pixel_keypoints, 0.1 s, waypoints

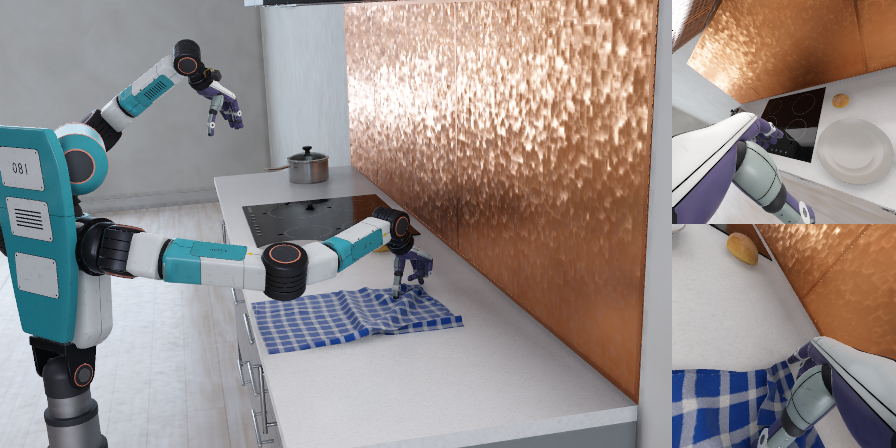R 186 160 2054, 4 97 24, 60 -22 77, 71, tips 15 -16 121, 15 103 118, 6 36 87, -9 31 78, -18 33 69. L -295 -257 2183, 5 97 26, -56 24 -80, 93, tips 15 10 122, 21 -103 119, 4 -105 123, -13 -106 119, -28 -102 98. Camera 1615, -5 -96 -26

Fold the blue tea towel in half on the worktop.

R572526500564602501581588499t501503500i500499500m500500500r501500500l500500501 L386288500
